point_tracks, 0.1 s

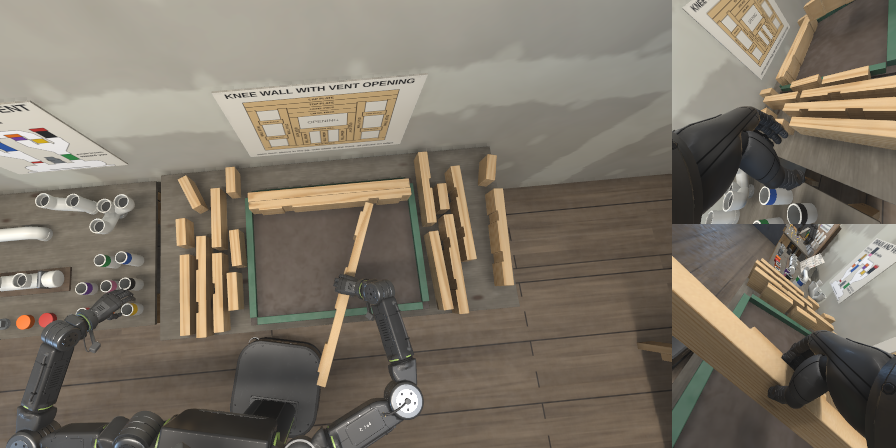R 34 228 1250, 0 21 98, -97 -23 5, 24, tips 12 19 105, 17 56 105, 4 56 106, -10 63 103, -24 63 92. L -686 269 1181, 1 19 98, -58 80 -15, 48, tips 13 -9 104, 17 -70 106, 3 -70 105, -11 -70 103, -23 -72 92. Base. Camera 1460, 0 -20 -98
0: (345.6, 288.0, 1.132)
1: (350.9, 290.6, 1.249)
2: (338.6, 287.6, 1.251)
3: (0.012, 0.019, 0.105)
4: (0.017, 0.056, 0.105)
5: (0.004, 0.056, 0.106)
6: (-0.010, 0.063, 0.103)
7: (-0.024, 0.063, 0.092)
10: (100.9, 306.8, 1.064)
11: (117.6, 314.4, 1.176)
12: (131.5, 296.9, 1.187)
13: (0.013, -0.009, 0.104)
14: (0.017, -0.070, 0.106)
15: (0.003, -0.070, 0.105)
16: (-0.011, -0.070, 0.103)
17: (-0.023, -0.072, 0.092)
base: (0.000, 0.000, 0.000)

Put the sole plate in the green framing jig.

0: (343.4, 289.3, 1.127)
1: (346.9, 292.1, 1.243)
2: (339.2, 288.5, 1.246)
3: (0.013, 0.056, 0.088)
4: (0.017, 0.034, 0.097)
5: (0.004, 0.045, 0.101)
6: (-0.010, 0.059, 0.101)
7: (-0.023, 0.060, 0.092)
10: (100.7, 307.0, 1.063)
11: (117.4, 314.5, 1.176)
12: (131.3, 297.0, 1.186)
13: (0.013, -0.008, 0.104)
16: (-0.011, -0.071, 0.103)
